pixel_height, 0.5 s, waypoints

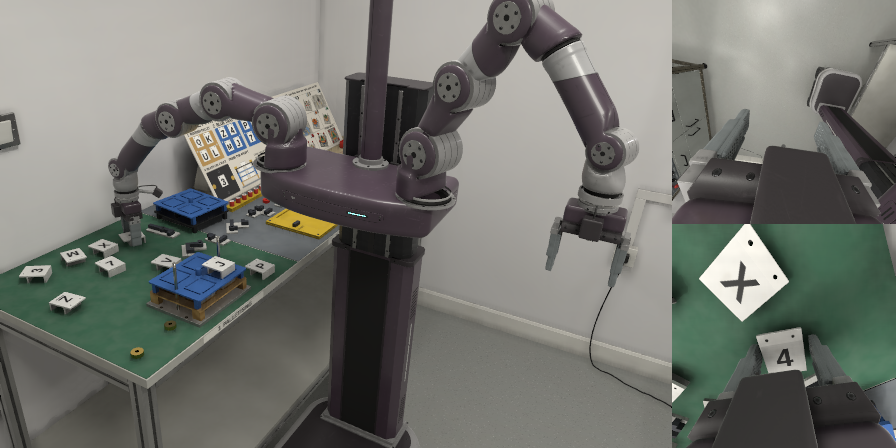R -584 799 1541, 0 100 -1, -58 1 81, 68. L 457 493 884, 0 100 0, -88 0 48, 94. Base. Camera 817, 2 43 90, 100 -4 0

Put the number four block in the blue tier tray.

R131236018500500500474 B500500500
